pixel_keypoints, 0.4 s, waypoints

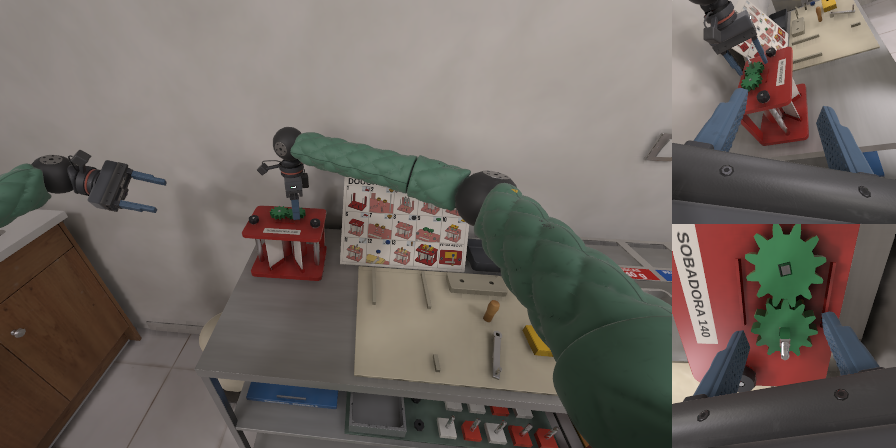R -126 -48 900, 0 81 59, -17 -58 80, 68. L -450 -72 718, 95 21 25, -11 93 -35, 65. Base. Camera 1563, 0 -81 -59

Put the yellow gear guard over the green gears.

R462385427467458418464431446 L265438499 B500500500
